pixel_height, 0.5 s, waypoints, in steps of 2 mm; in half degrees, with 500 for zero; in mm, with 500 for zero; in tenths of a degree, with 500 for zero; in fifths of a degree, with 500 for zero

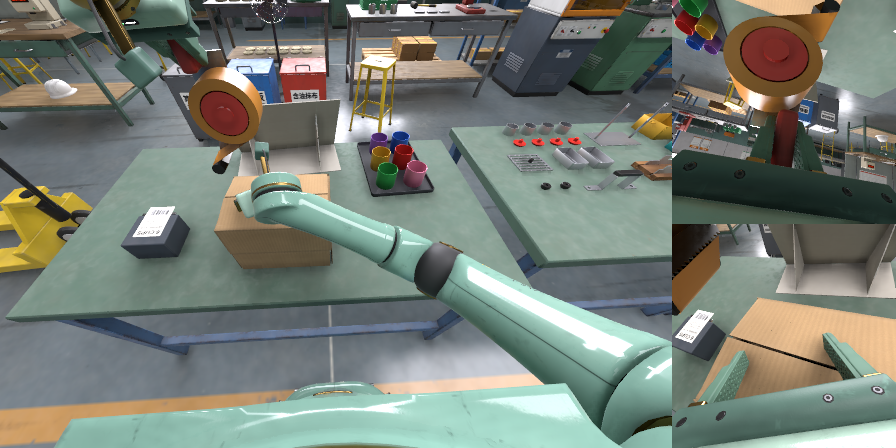R -179 379 390, -42 60 68, 85 0 53, 94. L -218 107 401, -2 67 74, -100 5 -8, 22. Base. Head -3 52. Camera 1358, 0 79 62, 100 0 0

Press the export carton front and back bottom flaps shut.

R262198481508505505496 L274060620500501504478 B500500500 E499500
